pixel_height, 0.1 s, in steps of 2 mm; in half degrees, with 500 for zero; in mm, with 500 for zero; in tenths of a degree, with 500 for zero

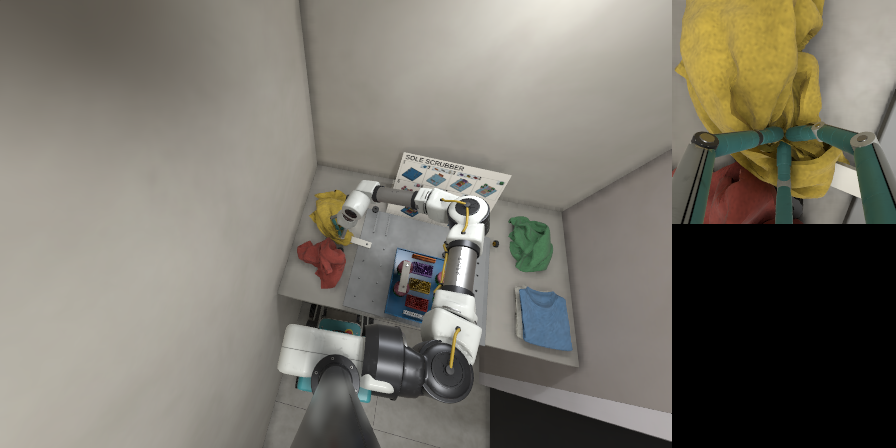R 12 1105 457, -18 98 10, 83 21 -52, 4, tips 0 -7 200, 7 5 197, -8 5 197. Base. Camera 1916, 0 92 40, 100 0 0

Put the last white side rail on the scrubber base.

R338228405500500500496t500511496i488492495m513492495 B500500500
